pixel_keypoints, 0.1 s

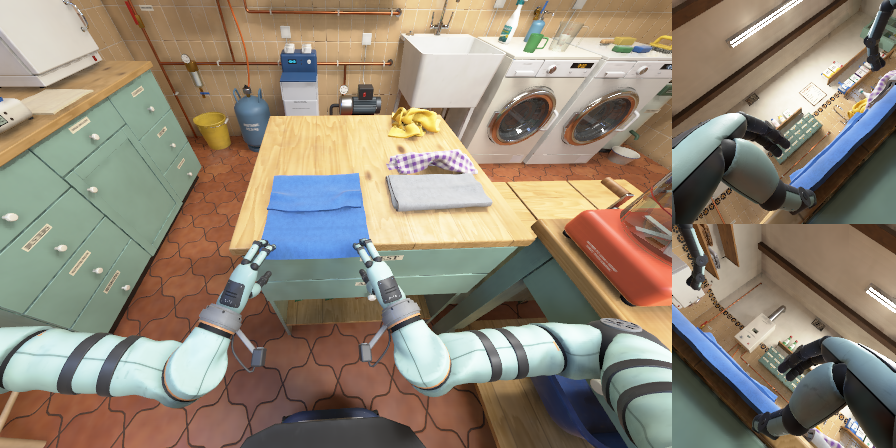R 52 75 467, -31 -27 91, -18 -93 -33, 51, tips 12 7 105, 18 71 105, 3 71 106. L -138 77 457, 24 -28 93, -17 93 32, 51, tips 13 -8 105, 18 -71 105, 3 -72 105. Base. Head -3 34. Camera 1243, 1 -64 -76

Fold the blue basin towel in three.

R551598543525577535520529532t500500500i500501500m500500500 L395604544432579535435531532t500500500i500500500m500500500 B500500500 E500501
